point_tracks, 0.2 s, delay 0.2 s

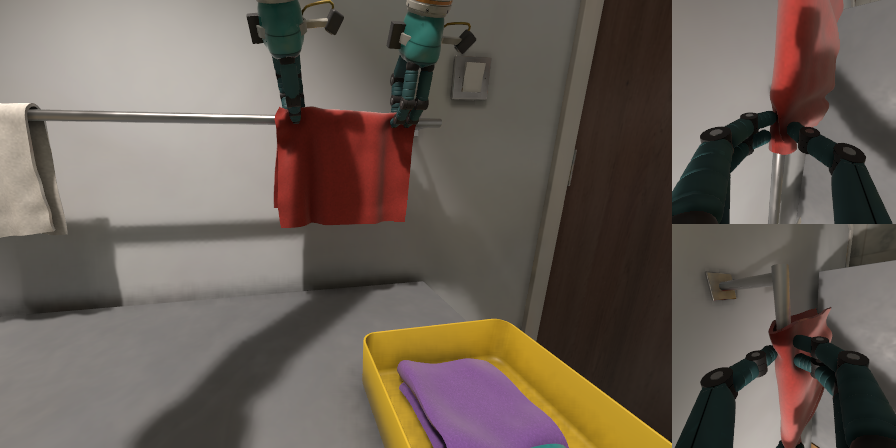R 111 -194 495, -10 67 74, 14 74 -66, 16, tips 0 -15 145, 12 17 146, -12 18 146. L -68 -185 460, 3 66 75, 18 74 -65, 13, tips 0 12 144, 12 -16 146, -12 -21 145. Base. Head -10 14. Camera 1086, 0 -97 -24
0: (419.5, 33.4, 0.407)
1: (395.1, 108.0, 0.507)
2: (400.9, 118.0, 0.484)
3: (0.000, -0.015, 0.145)
4: (0.012, 0.017, 0.146)
5: (-0.012, 0.018, 0.146)
10: (280.2, 22.2, 0.369)
11: (294.3, 115.0, 0.449)
12: (292.6, 105.2, 0.470)
13: (0.000, 0.012, 0.144)
14: (0.012, -0.016, 0.146)
15: (-0.012, -0.021, 0.145)
base: (0.000, 0.000, 0.000)
head: (-0.176, 0.246)

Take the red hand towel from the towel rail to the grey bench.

0: (422.1, 24.6, 0.399)
1: (397.9, 104.2, 0.494)
2: (401.3, 109.7, 0.481)
3: (0.000, -0.005, 0.142)
4: (0.012, 0.009, 0.144)
5: (-0.012, 0.009, 0.144)
10: (278.5, 13.7, 0.362)
11: (292.8, 107.5, 0.446)
12: (291.8, 101.7, 0.459)
13: (0.000, 0.005, 0.142)
14: (0.012, -0.009, 0.144)
15: (-0.012, -0.019, 0.145)
head: (-0.176, 0.247)
